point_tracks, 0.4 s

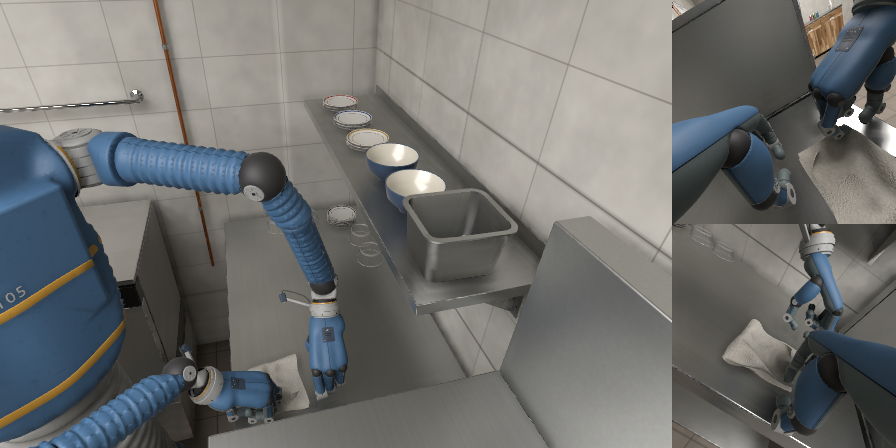R -233 543 1206, 3 81 59, 96 -18 20, 13, tips 30 47 176, 31 103 178, 11 70 119, -19 64 106. L -53 475 1243, -7 84 54, -21 -54 81, 9, tips 30 -50 176, 32 -101 179, 11 -70 120, -18 -65 107. Camera 2003, 0 -82 -58
0: (247.9, 387.3, 1.136)
1: (248.3, 413.0, 1.203)
2: (259.8, 409.9, 1.210)
3: (0.030, 0.047, 0.176)
4: (0.031, 0.103, 0.178)
5: (0.011, 0.070, 0.119)
6: (-0.019, 0.064, 0.106)
10: (319.5, 356.2, 1.178)
11: (316.4, 378.9, 1.255)
12: (318.2, 387.4, 1.231)
13: (0.030, -0.050, 0.176)
14: (0.032, -0.101, 0.179)
15: (0.011, -0.070, 0.120)
16: (-0.018, -0.065, 0.107)

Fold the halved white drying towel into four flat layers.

0: (247.5, 388.3, 1.138)
1: (248.0, 413.9, 1.205)
2: (259.4, 410.8, 1.211)
4: (0.031, 0.102, 0.178)
10: (308.8, 357.2, 1.179)
11: (303.8, 382.0, 1.249)
12: (308.2, 389.6, 1.227)
14: (0.031, -0.101, 0.179)
